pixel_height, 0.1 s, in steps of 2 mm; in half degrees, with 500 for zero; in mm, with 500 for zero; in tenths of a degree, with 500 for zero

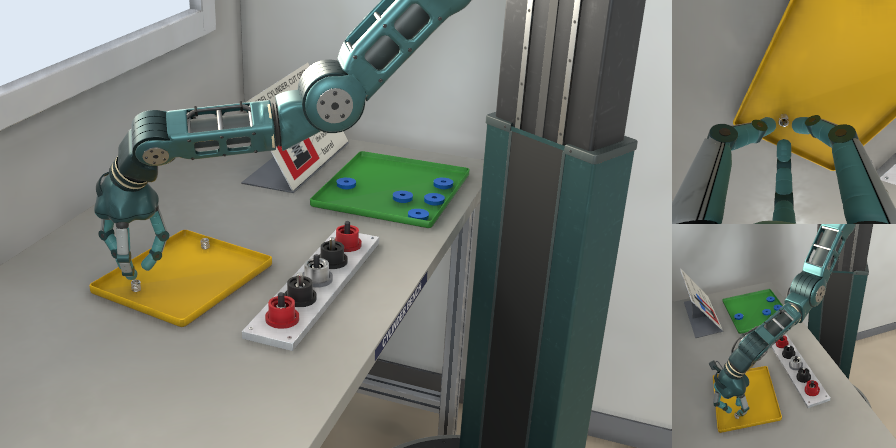R -320 705 1265, 1 100 0, 86 0 -51, 23, tips 0 -20 152, 17 10 152, -17 10 152. Base. Camera 1576, 0 45 90, 100 -1 0

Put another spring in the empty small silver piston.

R133266434500500500499t500500500i500500500m500499500 B500500500
